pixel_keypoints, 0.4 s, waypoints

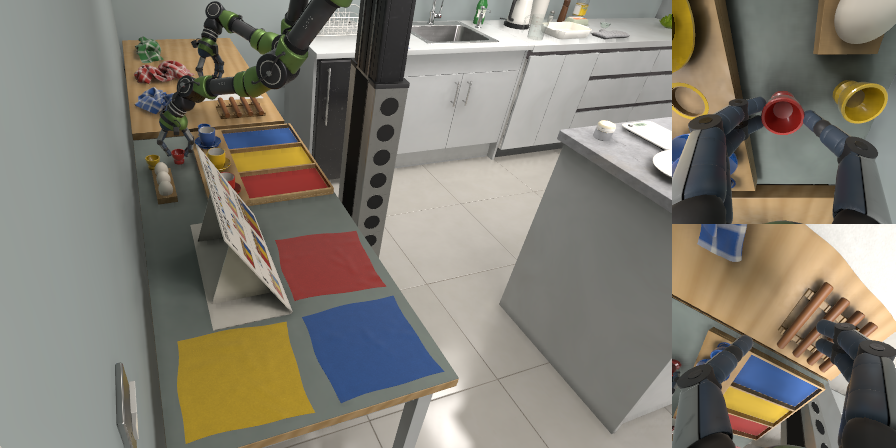R -502 -587 1908, -7 80 59, 48 -49 72, 70, tips 0 -44 146, 12 43 147, -12 43 147. L -554 -253 1669, -8 80 60, -96 11 -27, 40, tips 0 29 145, 12 -28 147, -12 -29 147. Base. Camera 1685, 8 -80 -60

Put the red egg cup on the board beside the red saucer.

R372234500368284502381277498t500499500i500499500m500500500 L337325480334375482348374480t500494499i500505499m500505499 B500500500
